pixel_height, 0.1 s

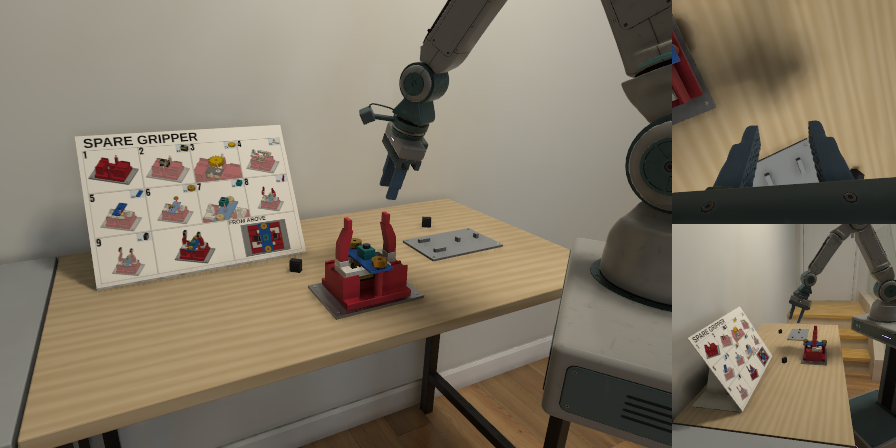R 111 253 911, -21 94 25, -17 -29 94, 41. Base. Camera 415, 0 34 94, 100 -1 0

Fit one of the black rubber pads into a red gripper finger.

R400186147503511500500 B500500500
